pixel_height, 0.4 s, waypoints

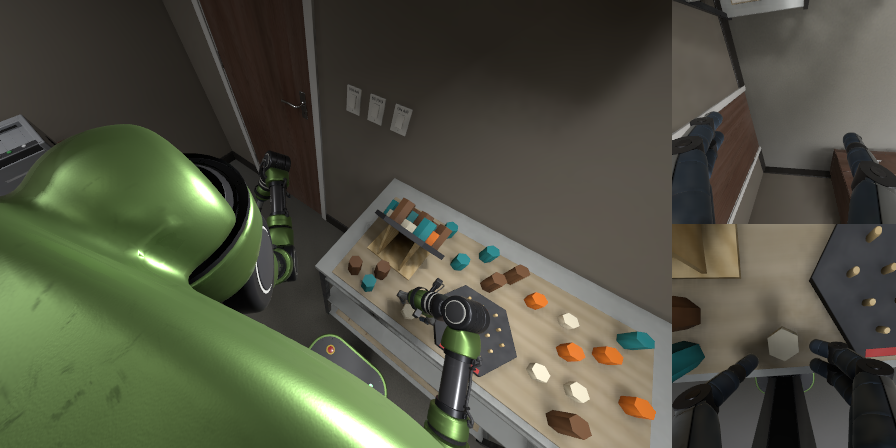R 250 764 172, 7 99 9, 78 0 -62, 55, tips 0 -37 145, 12 35 146, -12 35 146. L -265 762 594, -6 97 23, -75 11 -66, 126, tips 0 75 145, 12 -74 147, -12 -74 147. Base. Camera 849, 0 84 54, 100 0 0

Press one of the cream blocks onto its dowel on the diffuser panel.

R411308065500500500501t500500500i500500500m500500500 L272203087500500500500 B500500500
